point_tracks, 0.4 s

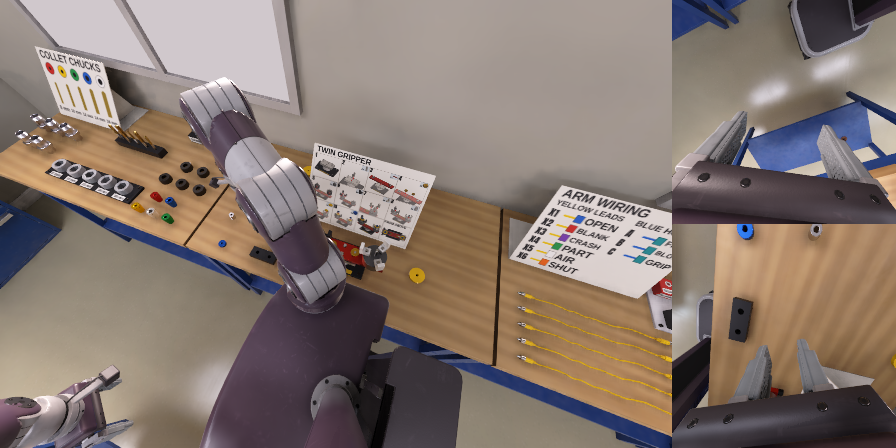R -268 -51 829, 2 49 87, -10 -86 49, 34. L -497 412 555, 0 49 87, 60 70 -39, 89. Base. Head -69 61. Camera 868, 0 -49 -87
0: (243.8, 185.9, 0.724)
1: (255.4, 214.9, 0.815)
2: (256.3, 201.5, 0.842)
10: (65.7, 414.6, 0.451)
11: (122.5, 429.2, 0.534)
12: (110.6, 381.4, 0.577)
base: (0.000, 0.000, 0.000)
head: (-1.207, 1.058)

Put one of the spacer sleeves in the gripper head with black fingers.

0: (220.0, 188.1, 0.810)
1: (235.5, 213.1, 0.904)
2: (230.8, 202.6, 0.926)
10: (65.7, 414.5, 0.451)
11: (122.5, 429.1, 0.534)
12: (110.6, 381.3, 0.577)
